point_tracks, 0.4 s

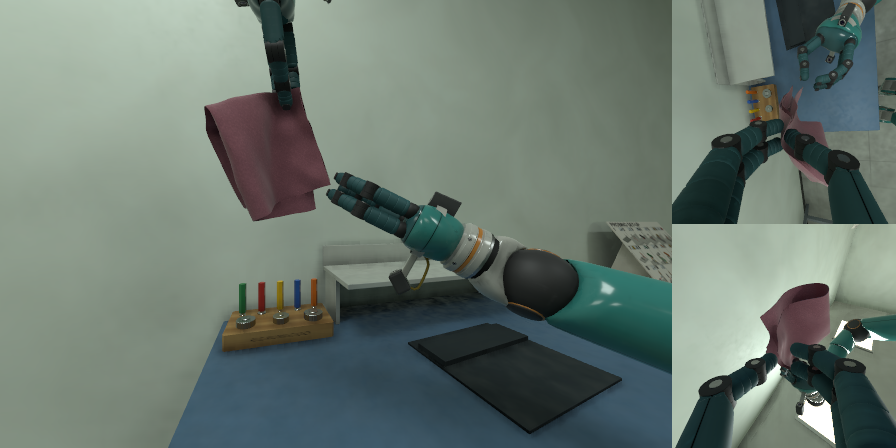R 12 -44 300, -85 -46 25, -29 1 -96, 13, tips 0 -16 145, 12 15 147, -12 15 147. L -68 -171 303, 9 93 35, 9 34 -94, 0, tips 0 8 145, 12 -8 147, -12 -7 147. Base. Head 0 0. Camera 1106, 0 -100 0
0: (430.0, 232.1, 0.269)
1: (347.1, 191.3, 0.316)
2: (340.8, 188.0, 0.284)
3: (0.000, -0.016, 0.145)
4: (0.012, 0.015, 0.147)
5: (-0.012, 0.015, 0.147)
10: (267.8, -19.5, 0.262)
11: (284.0, 95.1, 0.294)
12: (285.7, 97.9, 0.312)
13: (0.000, 0.008, 0.145)
14: (0.012, -0.008, 0.147)
15: (-0.012, -0.007, 0.147)
base: (0.000, 0.000, 0.000)
head: (0.000, 0.001)

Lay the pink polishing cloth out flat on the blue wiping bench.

0: (418.1, 227.1, 0.273)
1: (337.9, 187.5, 0.319)
2: (330.5, 183.8, 0.287)
4: (0.012, 0.015, 0.146)
5: (-0.012, 0.015, 0.146)
10: (267.8, -19.7, 0.261)
11: (284.0, 95.0, 0.294)
12: (285.7, 97.8, 0.312)
13: (0.000, -0.006, 0.138)
14: (0.012, 0.003, 0.142)
15: (-0.012, 0.005, 0.141)
